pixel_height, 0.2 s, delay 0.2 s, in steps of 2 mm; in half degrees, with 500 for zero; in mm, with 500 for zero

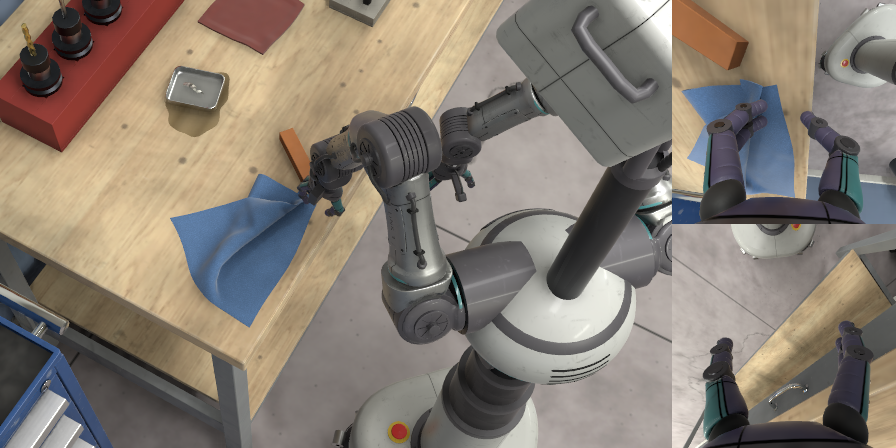R 255 1429 822, 0 100 0, -96 0 -29, 83, tips 0 -50 96, 8 49 97, -8 49 97. L 48 1395 770, -11 99 9, 79 15 -60, 27, tips 0 20 96, 8 -19 96, -8 -19 96. Camera 2334, 5 88 47, 100 -5 0

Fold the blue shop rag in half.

R442189452 L318197480500500500501t500501500i500500500m500500500
